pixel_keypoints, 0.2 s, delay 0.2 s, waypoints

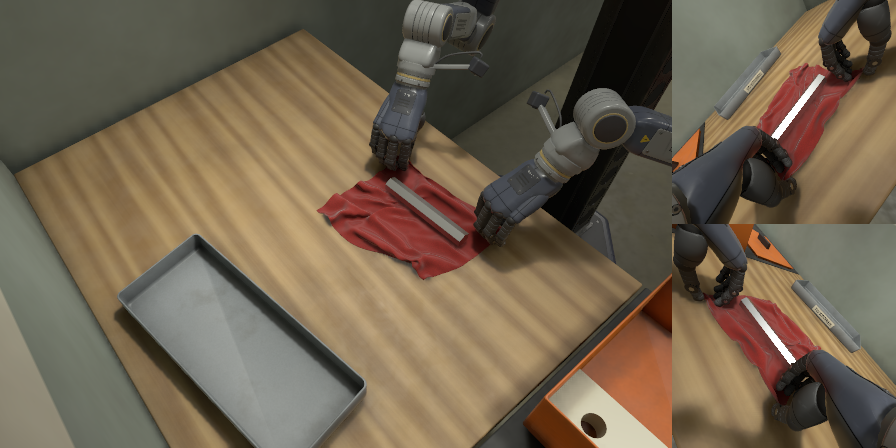R 127 -122 990, 5 58 81, -43 74 -51, 17, tips 14 29 125, 21 61 126, 4 62 125, -13 62 122, -28 64 109. L 268 -1 895, 5 59 81, 94 -31 17, 14, tips 15 -31 125, 21 -61 125, 4 -61 125, -13 -62 122, -28 -64 109. Base. Camera 1574, -5 -58 -81

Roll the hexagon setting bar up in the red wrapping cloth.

R570331503569398498564409507t501510499i500491500m500493500r500492500l500492500 L672429503663496501653501504t500492500i500508500m500508500r500508500l500508500 B500500500
